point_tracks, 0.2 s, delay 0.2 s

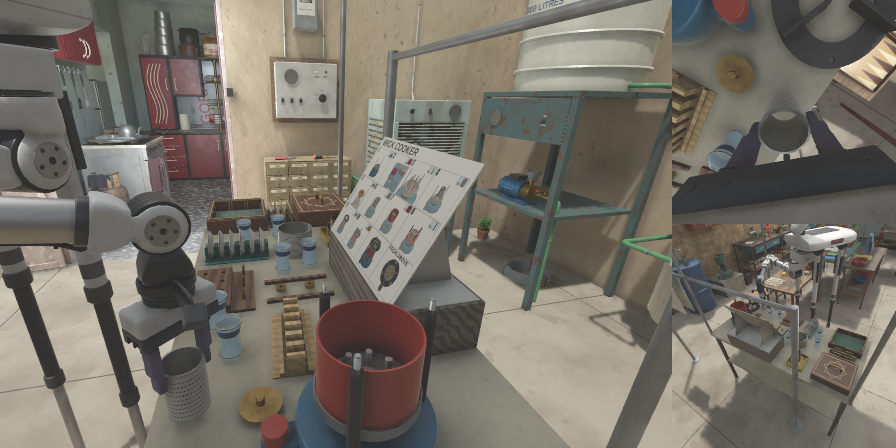R -221 207 486, -2 94 35, -55 28 -79, 60. Base. Camera 471, 2 -94 -35
0: (169.0, 294.9, 0.444)
1: (205.5, 350.2, 0.517)
2: (154.9, 384.9, 0.454)
base: (0.000, 0.000, 0.000)

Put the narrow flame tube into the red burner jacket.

0: (177.7, 277.3, 0.428)
1: (212.9, 339.6, 0.497)
2: (164.8, 367.2, 0.445)
